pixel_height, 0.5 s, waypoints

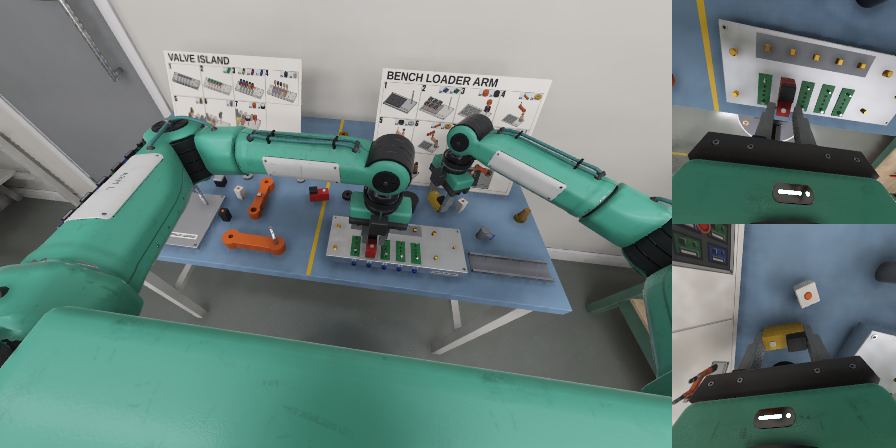R 290 525 470, 1 100 0, 28 0 -96, 56. L 82 460 297, 0 100 0, 99 0 -15, 26. Base. Camera 548, 0 81 59, 100 0 0

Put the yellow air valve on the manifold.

R437199021500500500489 L373233101500500500500 B500500500
